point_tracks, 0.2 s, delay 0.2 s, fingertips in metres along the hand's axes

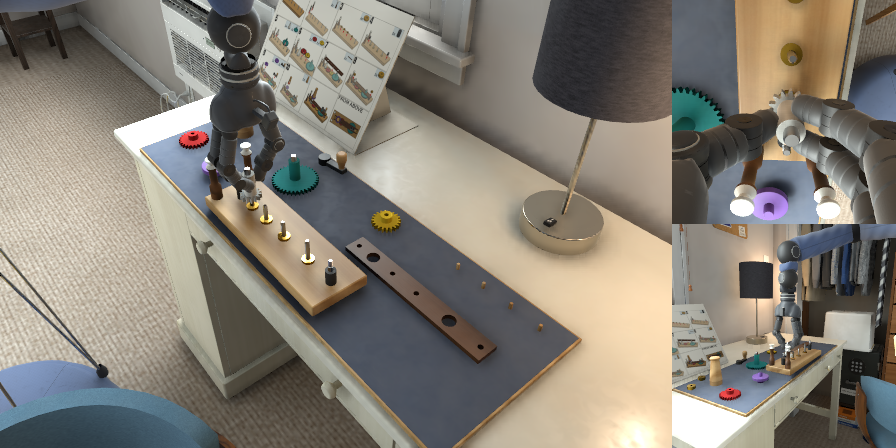R -148 -87 994, -1 75 66, -80 40 -46, 8, tips 0 -15 177, 15 15 178, -15 17 178. Base. Camera 701, -1 -75 -66
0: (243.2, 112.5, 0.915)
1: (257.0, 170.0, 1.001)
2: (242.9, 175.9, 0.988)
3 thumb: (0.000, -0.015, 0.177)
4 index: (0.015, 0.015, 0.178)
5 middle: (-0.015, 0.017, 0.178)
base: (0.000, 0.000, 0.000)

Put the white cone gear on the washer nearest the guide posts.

0: (244.5, 121.4, 0.926)
1: (256.2, 178.3, 1.010)
2: (246.4, 182.5, 1.001)
3 thumb: (0.000, -0.011, 0.175)
4 index: (0.015, 0.012, 0.177)
5 middle: (-0.015, 0.013, 0.177)
